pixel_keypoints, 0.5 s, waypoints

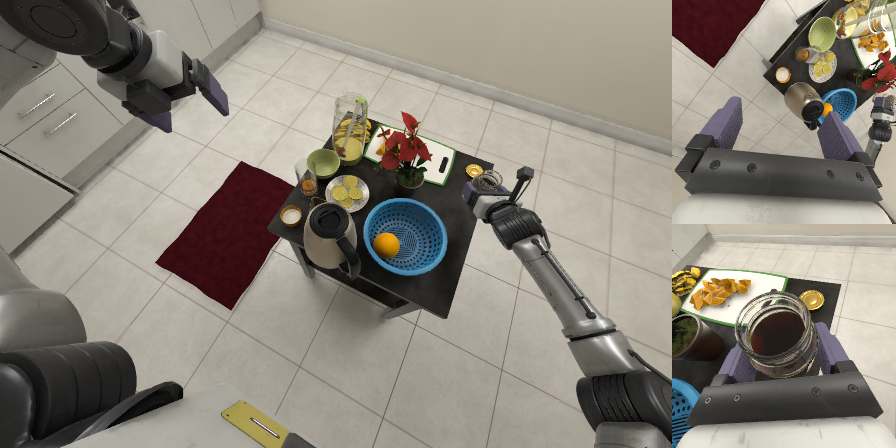R 406 -95 681, 2 -62 78, 100 3 -1, 70. L -232 -183 393, 17 18 97, 97 -21 -13, 94. Camera 687, 0 -42 -91

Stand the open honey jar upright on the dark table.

R653499584622461573648463573 L278230500
